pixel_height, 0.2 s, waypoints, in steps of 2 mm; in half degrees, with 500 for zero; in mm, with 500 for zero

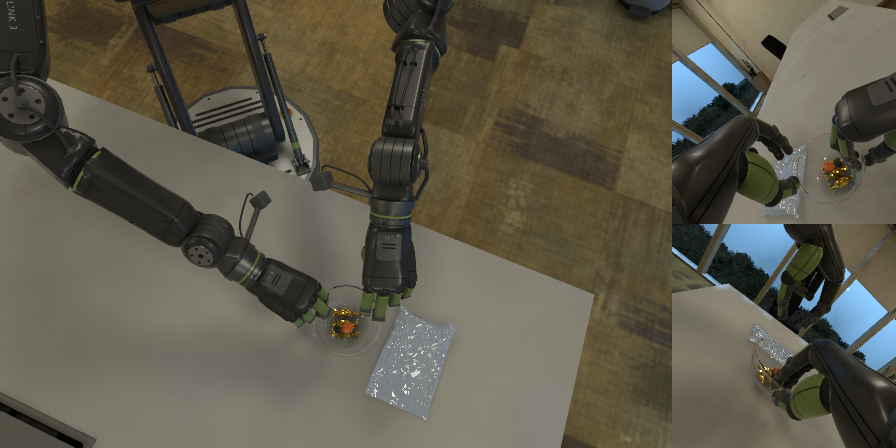R -5 821 173, 38 90 -20, 80 -43 -42, 1, tips 15 38 124, 24 53 126, 6 54 125, -10 42 58, -22 41 52. L 80 742 172, 0 96 -28, 5 28 96, 28, tips 15 -25 124, 24 -68 126, 6 -69 125, -10 -40 66, -21 -39 59. Camera 1621, 3 93 37, 100 -3 0

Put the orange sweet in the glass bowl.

R316305400500500500499t500507498i499497498m500497499r500499501l500500500 L389277446501500500501t500500500i500500500m500500500r500500500l500500501
